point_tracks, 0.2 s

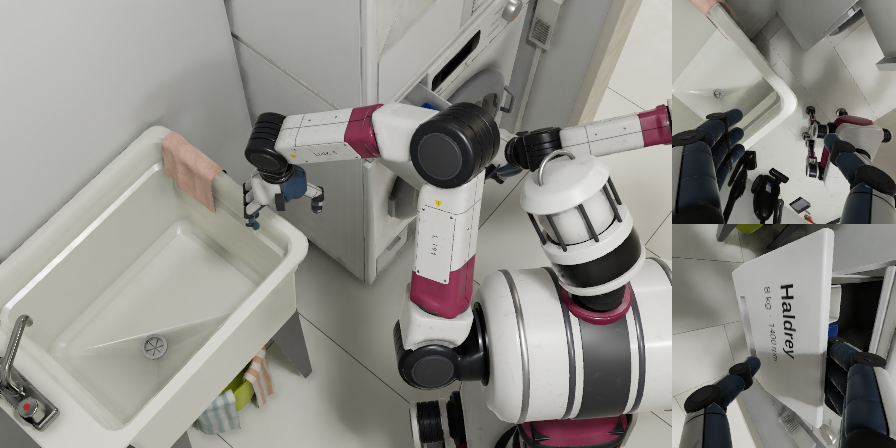R 279 -136 1856, -42 -1 91, -62 -72 -30, 55, tips 0 -36 145, 23 36 146, 0 36 146, -23 36 146. L -91 -26 1624, 4 43 90, 100 -8 0, 93, tips 0 56 145, 23 -54 147, 0 -54 147, -23 -54 147. Camera 2438, -3 -43 -90
0: (507.2, 152.6, 1.747)
1: (482.6, 169.7, 1.867)
2: (461.5, 142.4, 1.844)
3: (0.000, -0.036, 0.145)
4: (0.023, 0.036, 0.146)
5: (0.000, 0.036, 0.146)
6: (-0.023, 0.036, 0.146)
10: (277.6, 176.3, 1.516)
11: (315.3, 205.9, 1.624)
12: (252.4, 211.2, 1.624)
13: (0.000, 0.056, 0.145)
14: (0.023, -0.054, 0.147)
15: (0.000, -0.054, 0.147)
16: (-0.023, -0.054, 0.147)

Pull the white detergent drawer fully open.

0: (529.2, 167.2, 1.732)
1: (502.9, 183.7, 1.852)
2: (482.3, 157.0, 1.830)
3: (0.000, -0.037, 0.145)
4: (0.023, 0.034, 0.146)
5: (0.000, 0.034, 0.146)
6: (-0.023, 0.034, 0.146)
10: (277.8, 176.4, 1.516)
11: (315.5, 206.0, 1.624)
12: (252.4, 211.2, 1.624)
14: (0.023, -0.055, 0.147)
15: (0.000, -0.055, 0.147)
16: (-0.023, -0.055, 0.147)
